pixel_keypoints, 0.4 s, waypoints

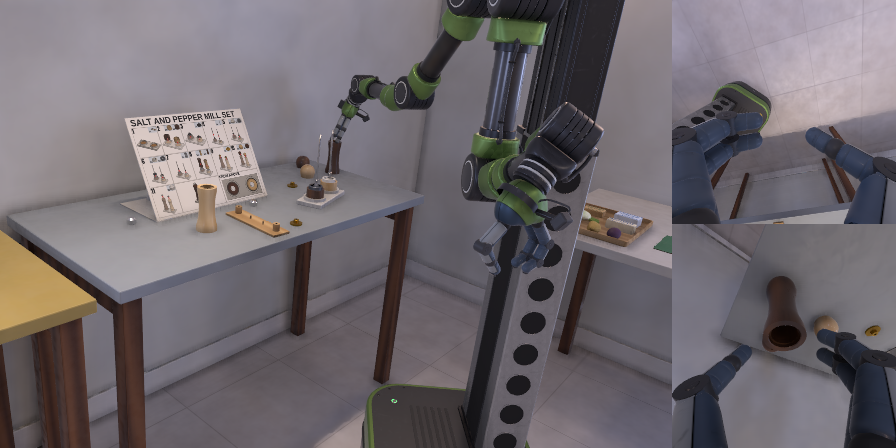R -1 -339 2244, -46 84 30, -2 33 -94, 72, tips 0 -45 146, 12 44 146, -12 44 147. L 276 77 937, -9 93 35, -87 10 -48, 42, tips 0 30 129, 12 -29 131, -12 -29 131. Base. Camera 605, 9 -93 -35

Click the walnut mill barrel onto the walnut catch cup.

R512337505498375504498382504t500501500i500500500m500500500 L684465500654575499684566501t500500500i500500500m500500500 B500499500
